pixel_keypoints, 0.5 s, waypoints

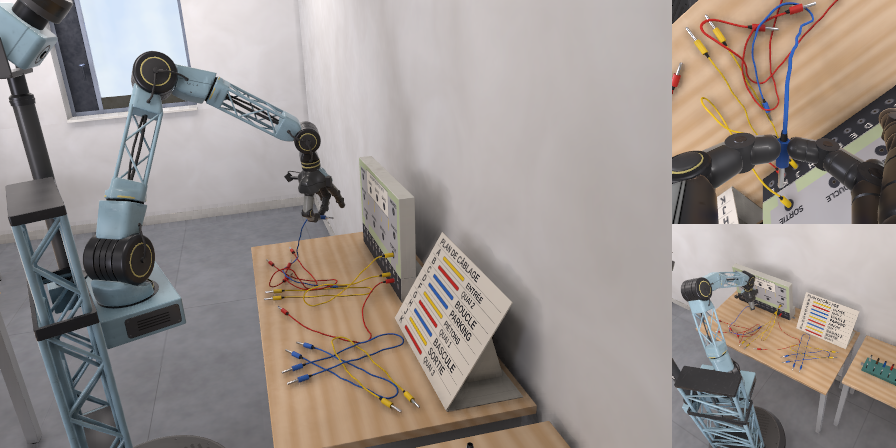R -54 -23 1797, 13 87 48, 46 -48 74, 5, tips 0 -15 158, 30 103 173, 0 13 160, -30 103 173. Base. Camera 888, -7 -93 -37

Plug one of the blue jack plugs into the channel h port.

R462382489470436488471433484t500513493i500494503m500479487r500495502 B500500500
